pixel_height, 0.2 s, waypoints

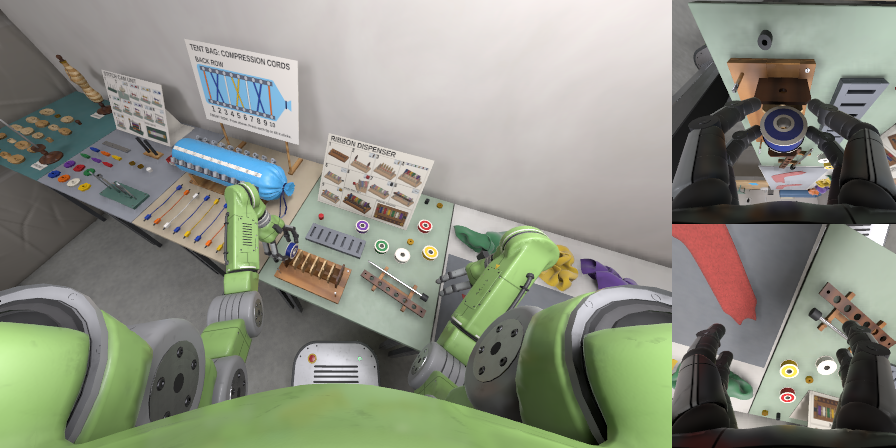R 385 659 201, 0 100 0, -100 0 0, 126, tips 18 -74 147, 18 74 147, -18 74 147, -18 -74 147. L -175 719 361, 34 93 -15, 40 0 92, 52, tips 18 34 147, 18 -34 146, -18 -34 146, -18 34 146. Base. Head 0 57. Camera 826, 0 84 54, 100 0 0

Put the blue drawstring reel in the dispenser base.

R465286167 L287250078500500500499t500500500i500499500m500505499r500494499 B500500500 E499500
